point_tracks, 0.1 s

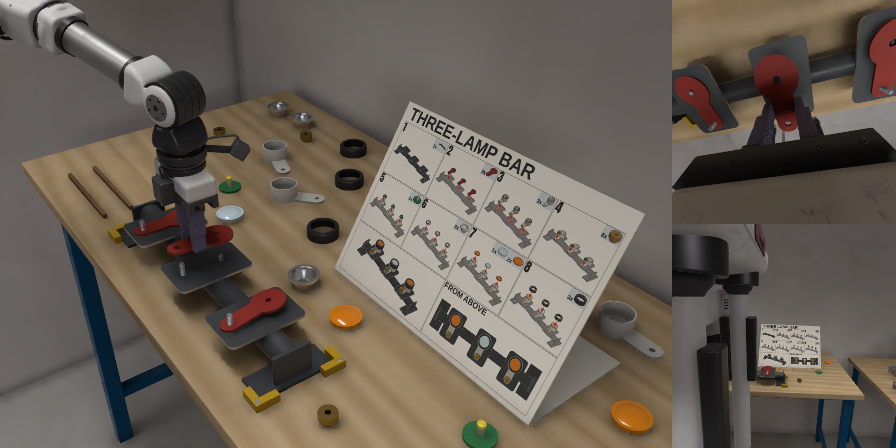R -217 20 1081, 0 84 54, 58 44 -69, 29. Base. Camera 711, -1 -84 -54
0: (182.9, 166.4, 1.016)
1: (185.2, 229.3, 1.097)
2: (199.4, 243.8, 1.064)
base: (0.000, 0.000, 0.000)

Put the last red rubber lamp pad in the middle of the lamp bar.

0: (184.3, 175.9, 1.021)
1: (190.7, 242.2, 1.093)
2: (196.5, 248.1, 1.079)
